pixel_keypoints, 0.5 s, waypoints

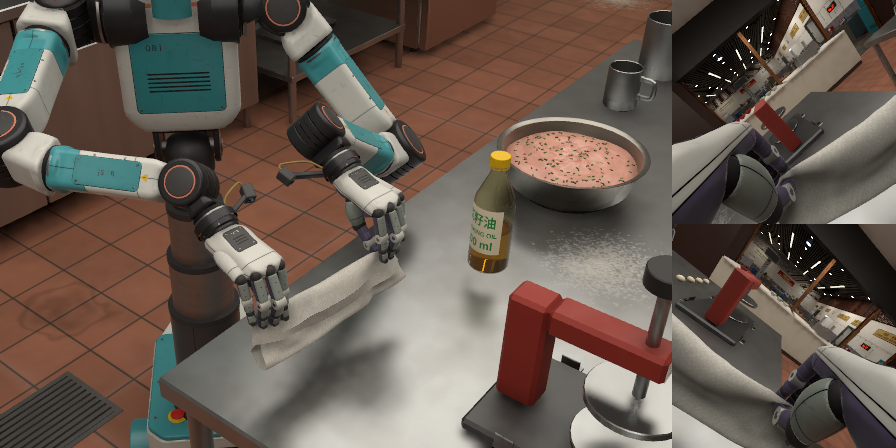R -87 126 1231, 23 92 31, 65 10 -76, 0, tips 17 44 119, 21 60 122, 4 58 122, -12 54 119, -28 56 107. L 69 46 1354, 23 92 30, -64 -9 76, 0, tips 16 -44 119, 21 -59 122, 4 -56 122, -12 -52 120, -27 -55 107. Camera 914, 1 -84 -55

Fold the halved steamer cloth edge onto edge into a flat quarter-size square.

R421566524439675522447680522t501509496i499490497m500496498r500501500l500500500 L527484520540587519548589519t501491496i500509497m500503498l500500500
